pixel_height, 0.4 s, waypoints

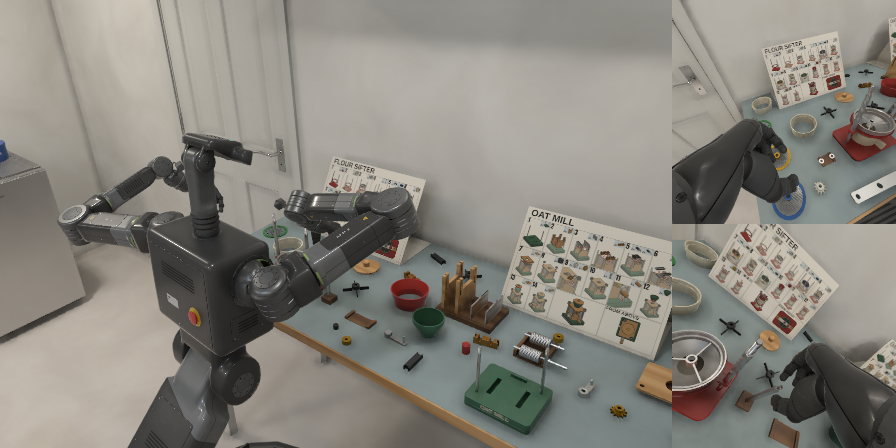R -76 815 1410, 0 100 0, 66 0 75, 12, tips 15 27 124, 15 66 126, 6 44 75, -10 40 66, -21 39 60. L -456 778 1653, 33 88 -33, -71 0 -71, 21, tips 15 -22 124, 16 -73 125, 6 -43 75, -10 -40 66, -22 -39 60. Base. Camera 991, -3 46 89, 100 6 0

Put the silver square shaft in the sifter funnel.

R326256157499499499499t500499500i500500500m500500500r500500500l500499499 L213211213500500500501t500500500i500500500m500499500r500501500l500500500 B500500500
